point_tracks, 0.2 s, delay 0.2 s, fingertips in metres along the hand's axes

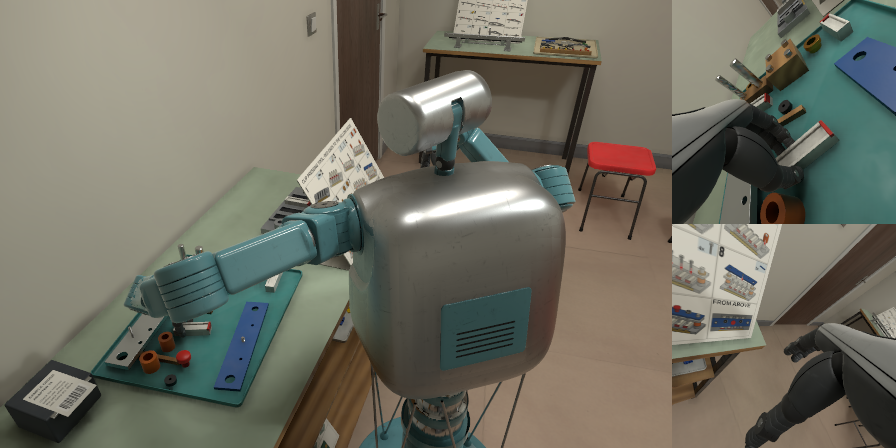R 289 -146 1515, 3 82 57, -25 -54 80, 96, tips 15 -12 123, 21 106 124, 4 106 125. L -363 245 1205, 3 83 56, 3 56 -83, 23, tips 15 -29 125, 24 -67 126, 6 -66 125. Base. Camera 898, -3 -82 -57
0: (434.5, 137.4, 1.447)
1: (439.2, 183.5, 1.468)
2: (423.6, 165.5, 1.561)
3 thumb: (0.015, -0.012, 0.123)
4 index: (0.021, 0.106, 0.124)
5 middle: (0.004, 0.106, 0.125)
10: (172.6, 287.6, 1.137)
11: (181.1, 332.1, 1.187)
12: (185.0, 319.1, 1.222)
13 thumb: (0.015, -0.029, 0.125)
14 index: (0.024, -0.067, 0.126)
15 middle: (0.006, -0.066, 0.125)
base: (0.000, 0.000, 0.000)

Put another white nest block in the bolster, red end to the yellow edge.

10: (172.6, 287.5, 1.137)
11: (181.9, 329.3, 1.194)
12: (184.2, 321.6, 1.215)
13 thumb: (0.016, -0.040, 0.121)
14 index: (0.023, -0.060, 0.124)
15 middle: (0.007, -0.061, 0.123)
